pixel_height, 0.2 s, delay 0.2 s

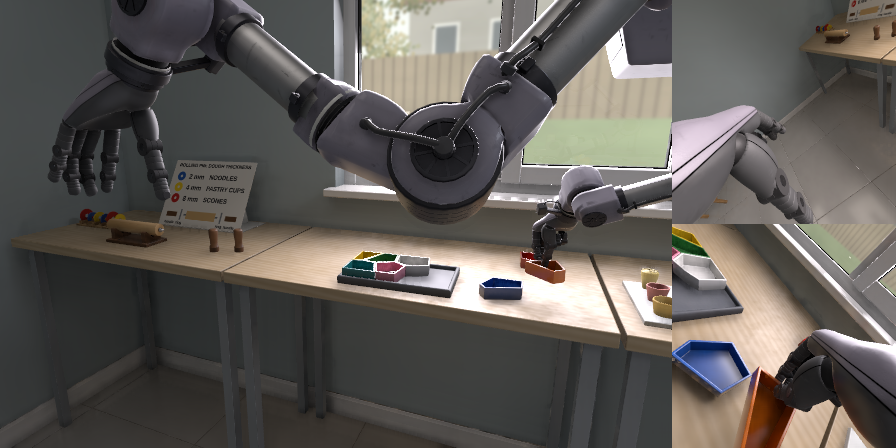R 505 339 1017, 0 100 -2, -4 2 100, 0, tips 15 40 124, 21 54 125, 5 53 125, -12 42 56, -28 39 51. L -256 77 530, 0 100 0, 88 0 -47, 96, tips 15 12 123, 26 -105 124, 5 -106 125, -16 -106 122, -40 -102 103. Base. Camera 429, 0 23 97, 100 1 0

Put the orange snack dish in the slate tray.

R529258090499468500500t504526488i499486494m500488494r500500500l500500500 L127186352 B500500500
